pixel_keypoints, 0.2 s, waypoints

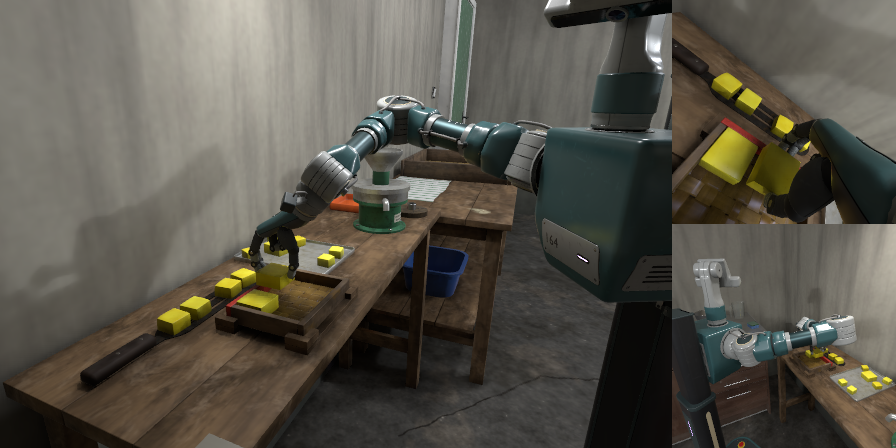R -121 91 817, -2 95 31, -91 -14 40, 55, tips 15 12 124, 24 82 125, 6 82 125, -10 41 61, -21 40 55. Base. Camera 418, 0 -95 -30

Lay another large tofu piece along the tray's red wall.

R438488502452578507427569499t500505500i500498500m500498499r500500500l500500500
